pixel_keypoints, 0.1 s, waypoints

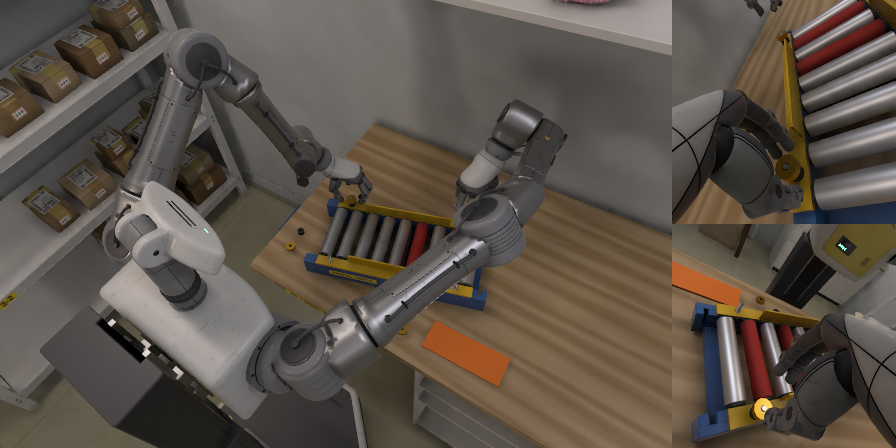R 344 -42 1154, 12 58 80, -83 51 -24, 36, tips 14 24 134, 25 77 135, 7 76 135, -11 43 71. L 41 -71 1298, 12 58 80, -99 6 10, 38, tips 14 -24 134, 25 -78 136, 7 -78 135, -11 -44 70. Base. Camera 1103, -12 -58 -80

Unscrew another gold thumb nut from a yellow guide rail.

R643425500644466499630481501t500499500i500500500m500499500r500500499 L509417500502461502525460498t500501500i500499500r500500500 B500500500
